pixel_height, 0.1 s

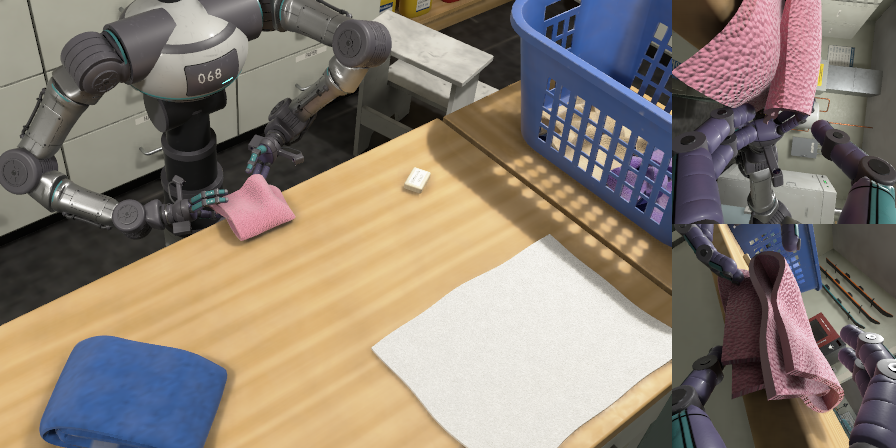R -140 1068 1100, 98 -18 10, -12 -91 -41, 65, tips 0 -38 96, 8 38 97, -8 38 97. L -101 1051 1158, -37 9 -92, -3 -100 -8, 32, tips 0 22 96, 8 -22 97, -8 -21 97. Camera 1076, 4 71 70, 100 -5 0

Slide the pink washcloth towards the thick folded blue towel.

R225204008500500500499t500499499i500500500m500500500 L253180026500500500501t500500500i500500500m500500500
